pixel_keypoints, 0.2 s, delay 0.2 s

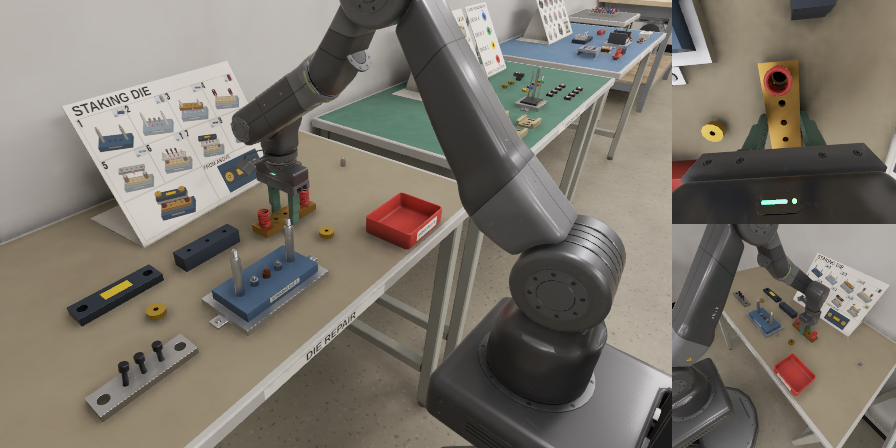R -111 -22 998, 0 84 54, -77 -34 54, 44. Base. Camera 544, 0 -84 -54

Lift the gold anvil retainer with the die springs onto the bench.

R445412503462496498436478507 B500500500
